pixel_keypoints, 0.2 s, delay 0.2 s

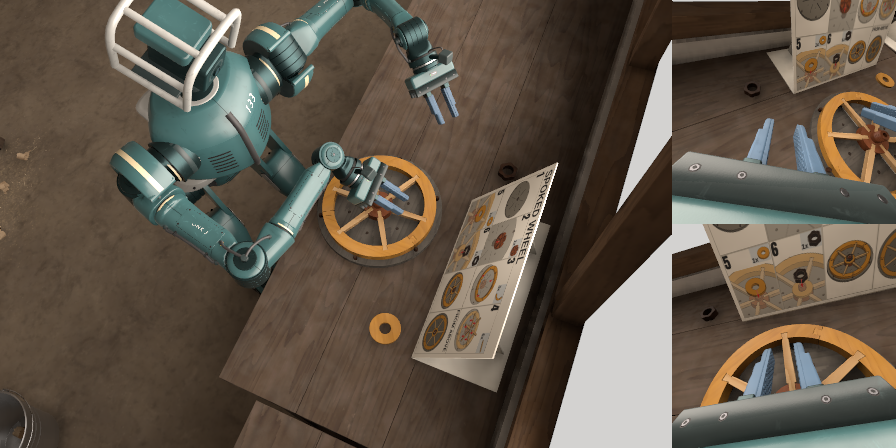R 152 -48 1346, 82 49 30, -38 86 -35, 28. L 266 -260 1365, 44 86 25, -87 47 -11, 28. Base. Camera 2081, -12 -43 -90

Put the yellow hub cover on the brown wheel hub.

R521425490566452490559477490 L589268500
